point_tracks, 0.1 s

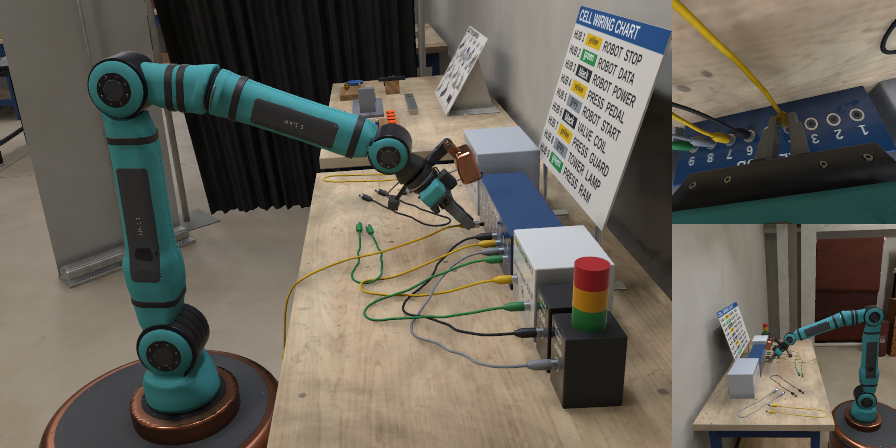R 272 -6 1447, 73 64 23, 4 -37 93, 14. Base. Camera 608, -8 -93 -37
0: (425.5, 181.9, 1.419)
1: (467.2, 223.0, 1.431)
2: (465.0, 217.1, 1.462)
base: (0.000, 0.000, 0.000)

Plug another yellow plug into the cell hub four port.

0: (426.9, 181.2, 1.420)
1: (468.1, 221.1, 1.438)
2: (466.7, 217.5, 1.457)
